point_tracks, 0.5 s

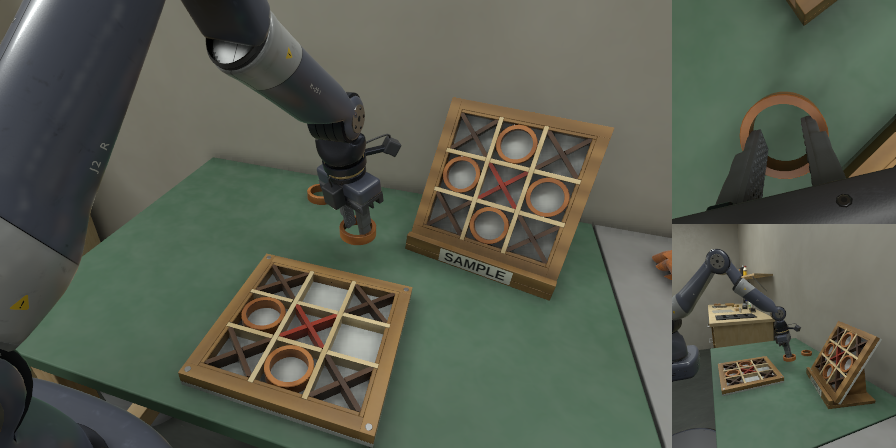R 38 2 763, 17 71 68, 64 45 -63, 31. Base. Camera 506, 2 -82 -57
0: (345.8, 171.8, 0.681)
1: (347.0, 218.2, 0.779)
2: (365.7, 230.8, 0.747)
base: (0.000, 0.000, 0.000)

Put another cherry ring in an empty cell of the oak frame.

0: (307.7, 212.0, 0.599)
1: (321.8, 256.9, 0.698)
2: (337.3, 275.8, 0.660)
